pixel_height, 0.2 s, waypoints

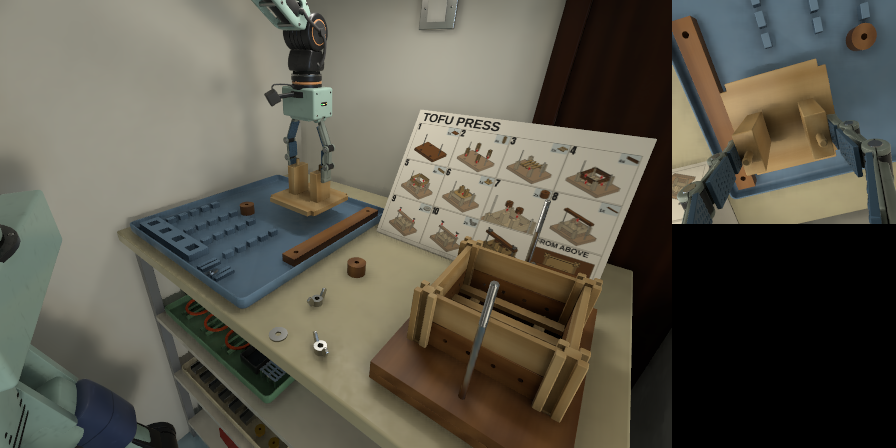R -59 249 753, 0 100 1, -77 0 63, 93. Base. Camera 382, 1 46 89, 100 -2 0

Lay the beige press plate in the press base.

R309167140500502500487 B500500500
